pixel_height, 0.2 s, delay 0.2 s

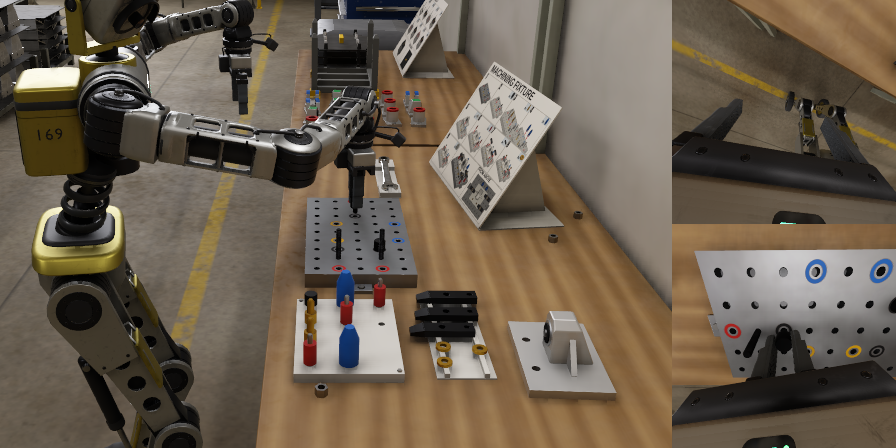R 51 624 1519, 0 100 0, 24 0 -97, 21. L -222 508 1838, 0 100 0, 24 0 -97, 110. Base. Camera 690, 1 41 91, 100 -2 0

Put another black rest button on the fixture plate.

R354203055500500500479 L239101182
